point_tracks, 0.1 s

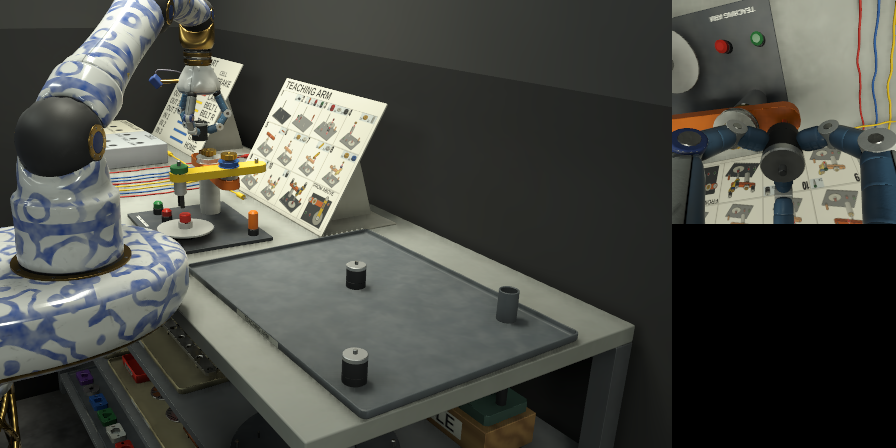R -298 -198 1569, -3 95 32, 19 -31 93, 28, tips 0 -23 132, 19 10 132, -18 10 132. Base. Camera 499, 3 -95 -32
0: (197.4, 77.3, 1.532)
1: (195.2, 134.8, 1.547)
2: (203.2, 130.7, 1.592)
3: (0.000, -0.023, 0.132)
4: (0.019, 0.010, 0.132)
5: (-0.018, 0.010, 0.132)
base: (0.000, 0.000, 0.000)

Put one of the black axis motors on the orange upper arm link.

0: (197.9, 80.0, 1.534)
1: (197.0, 136.8, 1.556)
2: (202.5, 133.9, 1.587)
3: (0.000, -0.011, 0.125)
4: (0.000, 0.000, 0.119)
5: (0.000, 0.001, 0.120)
